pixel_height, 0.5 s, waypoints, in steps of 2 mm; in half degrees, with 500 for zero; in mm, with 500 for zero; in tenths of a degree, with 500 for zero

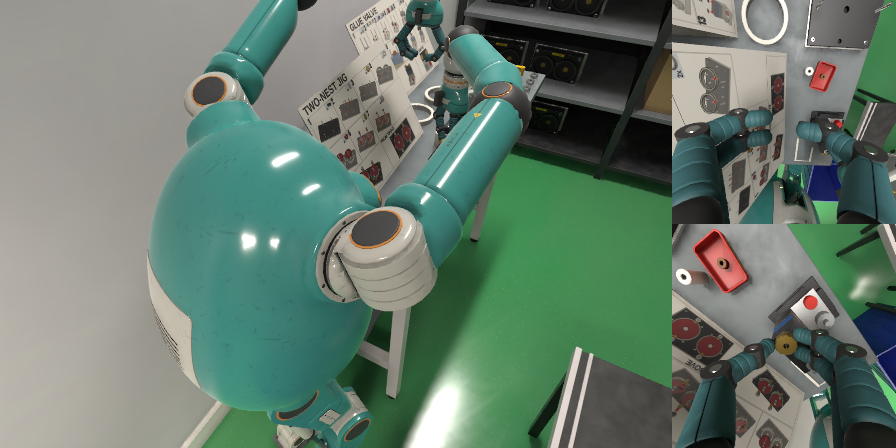R 243 631 925, -2 100 1, 33 1 -94, 19, tips 0 -18 145, 12 18 147, -12 18 147. L 192 508 1098, -1 100 -1, 85 0 -52, 23, tips 0 21 129, 12 -19 130, -12 -19 130. Base. Camera 1619, -3 70 71, 100 4 0

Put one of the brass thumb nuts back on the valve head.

R445135499501429499512t500495500i500506500m500505500 L419059555t500499500i500500500m500500500 B500500500
